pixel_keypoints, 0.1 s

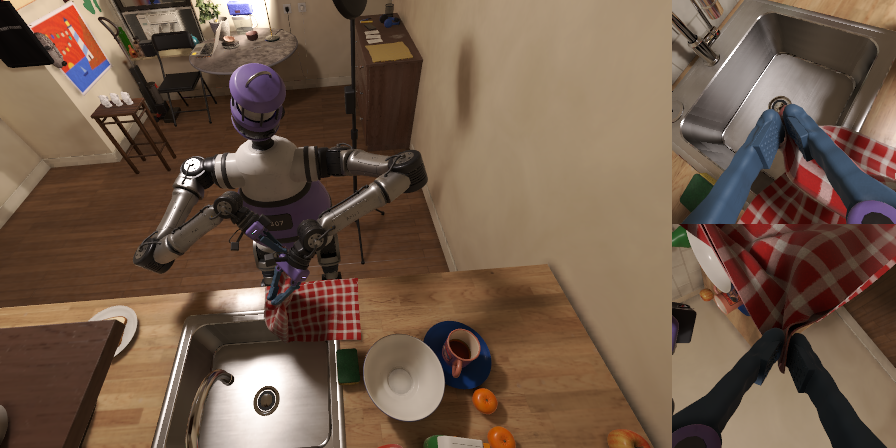R -168 83 938, 70 67 26, -15 -22 96, 2. L -169 205 836, -51 84 19, -70 -53 49, 2. Camera 1004, -6 -63 -78

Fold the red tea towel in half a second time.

R428508530457545530456544520 L471563530449612525452617530
